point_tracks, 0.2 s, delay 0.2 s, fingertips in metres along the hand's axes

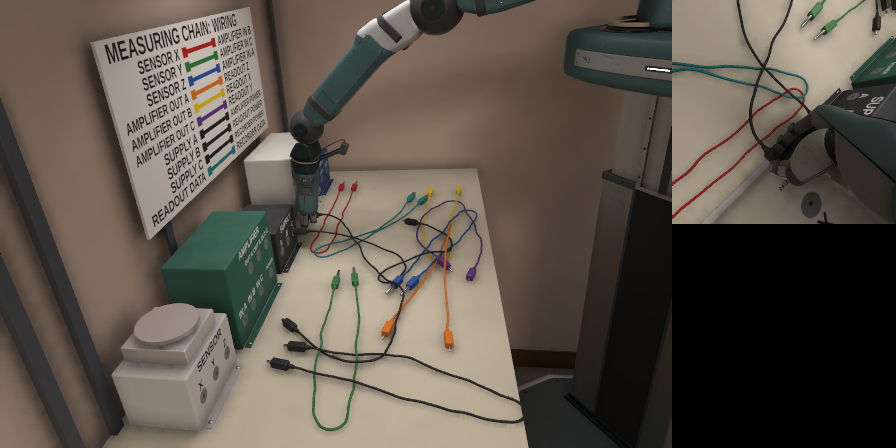R -62 -23 1240, -2 40 92, -9 91 -40, 7, tips 14 34 123, 23 56 125, 6 57 124. Base. Camera 567, -9 -89 -44
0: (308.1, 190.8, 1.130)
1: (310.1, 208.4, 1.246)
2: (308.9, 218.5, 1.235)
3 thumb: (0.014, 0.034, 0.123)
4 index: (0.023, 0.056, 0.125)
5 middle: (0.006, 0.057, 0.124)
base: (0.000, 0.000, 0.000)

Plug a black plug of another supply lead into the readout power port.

0: (303.0, 190.2, 1.133)
1: (305.4, 209.2, 1.247)
2: (304.4, 216.5, 1.239)
3 thumb: (0.018, 0.064, 0.110)
4 index: (0.020, 0.038, 0.117)
5 middle: (0.005, 0.045, 0.118)
